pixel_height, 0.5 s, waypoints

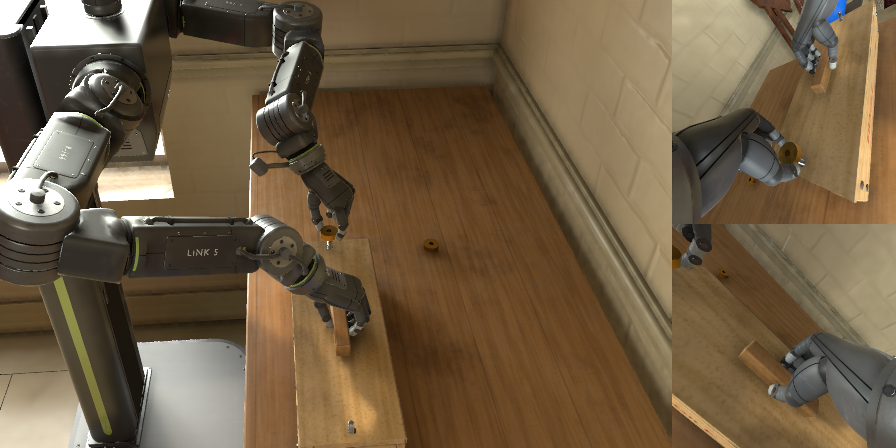R 4 785 758, -1 100 2, 99 0 17, 17, tips 13 24 105, 17 53 105, 4 53 105, -11 52 103, -23 52 91. L -12 760 941, 1 100 0, -81 1 58, 14, tips 12 -21 104, 12 -57 105, 6 -37 53, -8 -36 47, -18 -35 43. Base. Camera 893, 0 62 78, 100 0 0

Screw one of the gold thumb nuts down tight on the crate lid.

R339318110500500500485t501523492i500484494m500495498r501498500l500500500 L329229133500500500487t501488497i502512497m500500500r500500500l501500501 B500500500
